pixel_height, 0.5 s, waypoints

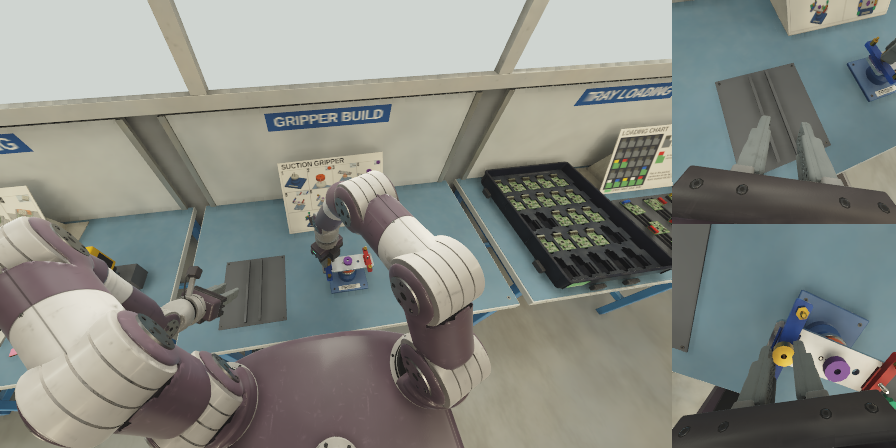R -29 764 421, -1 100 1, 74 1 68, 23. L -312 695 282, 22 75 62, 94 1 -35, 32. Base. Camera 894, 0 80 60, 100 0 0

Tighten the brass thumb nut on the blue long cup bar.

R326260130501440500515 L227290200 B500500500
